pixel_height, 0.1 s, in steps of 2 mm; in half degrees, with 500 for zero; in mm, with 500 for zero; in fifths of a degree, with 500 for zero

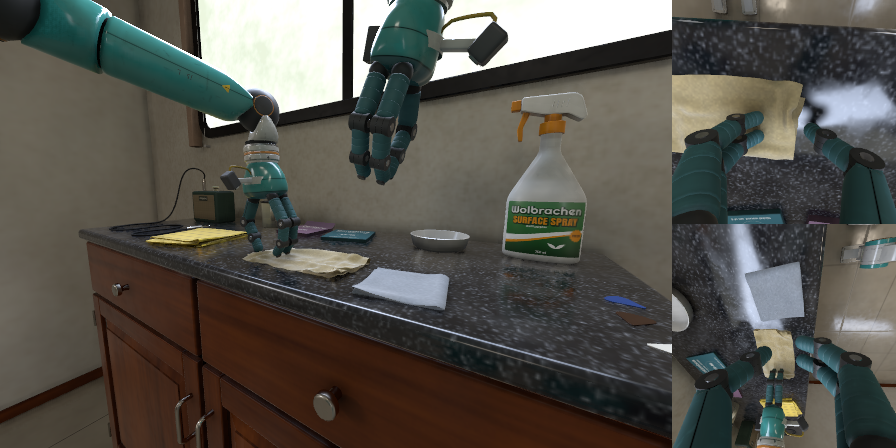R 53 -25 301, -16 96 22, -55 10 -83, 26, tips 0 -22 146, 12 21 147, -12 21 147. L -121 104 466, 5 100 -2, -84 6 54, 44, tips 0 31 145, 12 -30 146, -12 -30 147. Head 33 8. Camera 942, 0 14 99, 100 0 0

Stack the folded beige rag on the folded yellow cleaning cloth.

R382165483500500500499t500500500i500500500m500500500 L269247417499500500501t500501501i500501500m500499500
